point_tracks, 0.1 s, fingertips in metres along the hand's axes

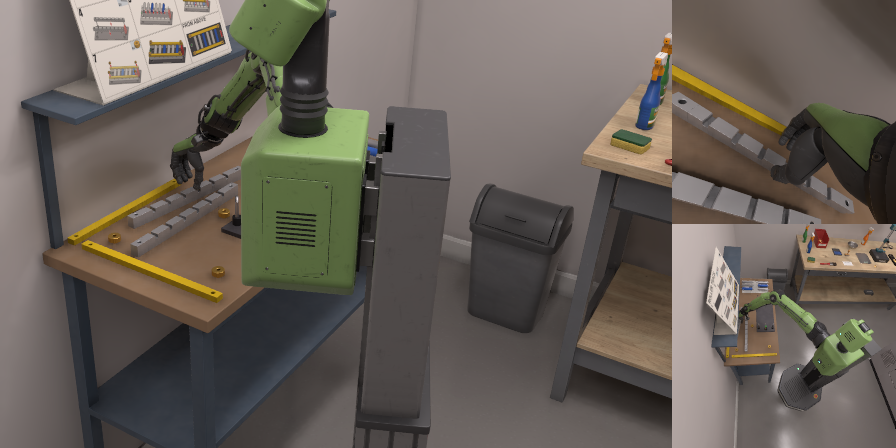R -353 -103 2022, -5 87 49, -79 -33 51, 34, tips 15 22 124, 21 71 125, 4 71 125, -12 72 122. Base. Camera 964, 5 -87 -49
0: (186.0, 134.2, 1.963)
1: (195.8, 183.8, 2.008)
2: (180.0, 176.9, 2.036)
3 thumb: (0.015, 0.022, 0.124)
4 index: (0.021, 0.071, 0.125)
5 middle: (0.004, 0.071, 0.125)
6 ring: (-0.012, 0.072, 0.122)
base: (0.000, 0.000, 0.000)

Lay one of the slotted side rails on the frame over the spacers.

0: (186.8, 138.7, 1.968)
1: (196.6, 188.1, 2.013)
2: (180.8, 181.1, 2.041)
3 thumb: (0.015, 0.022, 0.125)
